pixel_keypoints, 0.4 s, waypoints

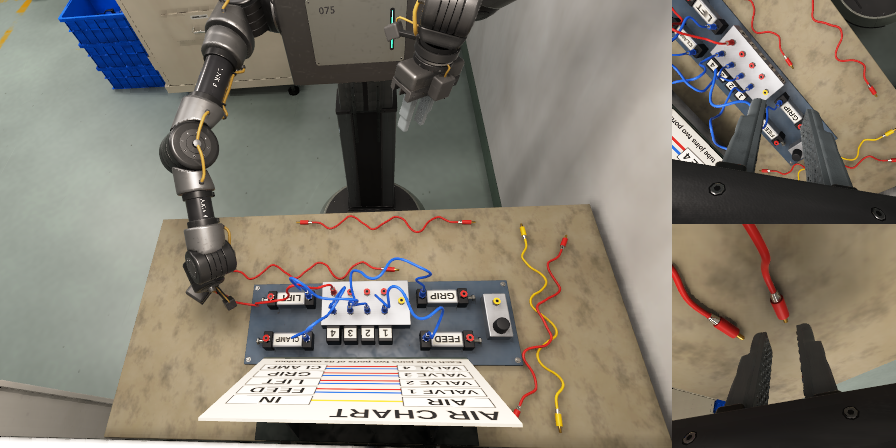R -342 170 1074, -22 29 93, -52 77 -37, 22. L 141 -192 727, -11 57 81, 83 -40 39, 30. Base. Camera 1048, -11 -49 -87

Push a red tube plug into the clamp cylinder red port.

R374583555384587549375605549 L594256500 B500500500
